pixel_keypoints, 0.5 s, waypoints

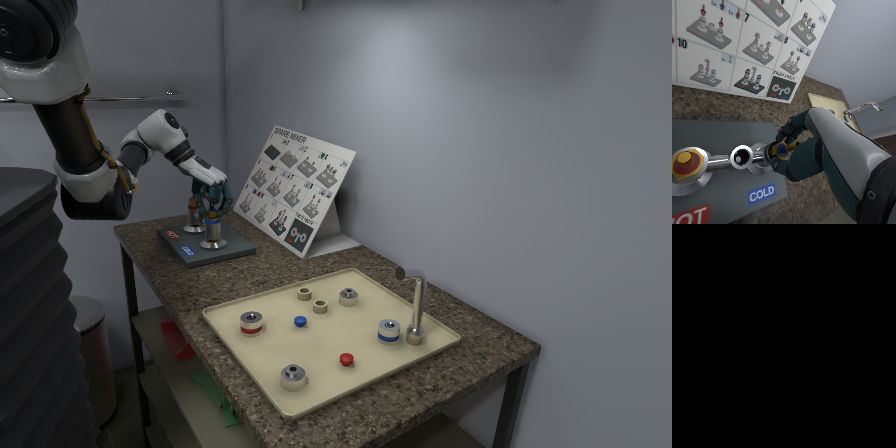R -306 -36 1158, -5 93 36, 100 4 4, 25, tips 15 26 125, 24 65 125, 5 68 125, -10 43 56, -22 42 51. Base. Camera 512, 5 -93 -36

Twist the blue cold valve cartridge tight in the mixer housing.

R374406498366482475384473519t500491500i500511500m501509500r500496509l500499505 B500500500
